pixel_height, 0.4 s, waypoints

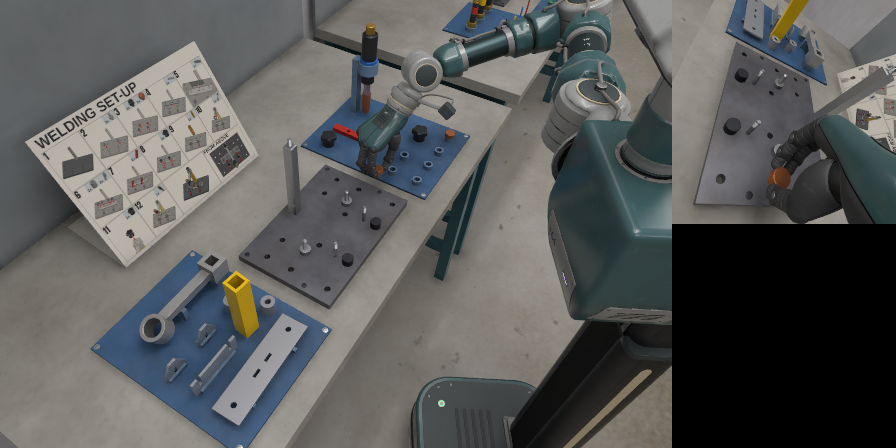R 98 769 826, 0 100 0, -82 0 -58, 15, tips 16 31 124, 23 60 125, 5 62 126, -10 43 56, -22 41 51. Base. Camera 860, 0 76 65, 100 -1 0

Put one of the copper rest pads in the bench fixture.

R348197061500514500485t501519493i498491497m500489495r500499501l501499501 B500499500
